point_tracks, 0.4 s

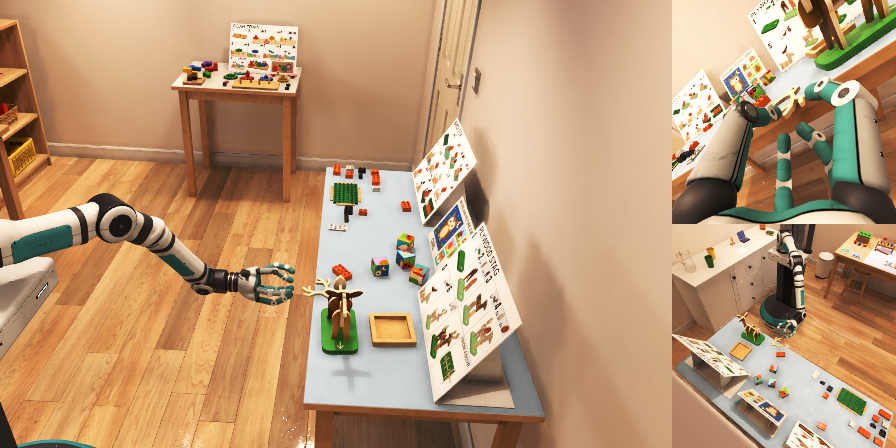R -141 184 1664, 100 6 0, -5 85 52, 29, tips 0 -19 147, 48 -16 147, 14 19 147, -14 20 146, -48 -16 147. Base. Camera 1048, 5 -85 -52
0: (247.6, 282.2, 1.665)
1: (287.7, 278.1, 1.652)
2: (287.6, 291.1, 1.677)
3: (0.000, -0.019, 0.147)
4: (0.048, -0.016, 0.147)
5: (0.014, 0.019, 0.147)
6: (-0.014, 0.020, 0.146)
7: (-0.048, -0.016, 0.147)
base: (0.000, 0.000, 0.000)

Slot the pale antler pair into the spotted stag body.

0: (251.7, 283.2, 1.667)
1: (291.8, 279.5, 1.654)
2: (291.6, 291.9, 1.678)
5: (0.014, 0.018, 0.147)
6: (-0.014, 0.018, 0.146)
